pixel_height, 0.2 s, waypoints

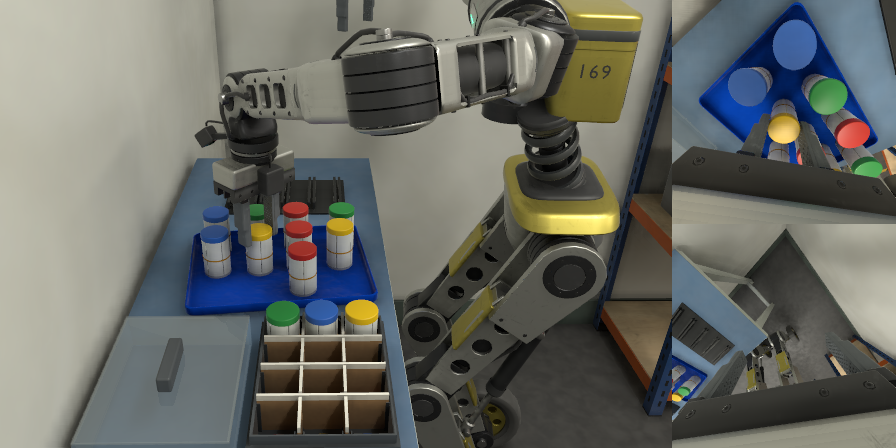R 44 266 1365, 0 100 0, 47 0 88, 110. L -111 462 809, 0 100 0, 69 0 72, 39. Base. Camera 533, 0 48 87, 100 -1 0

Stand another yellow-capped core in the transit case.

R355019267 L257230071500500500495 B500500500
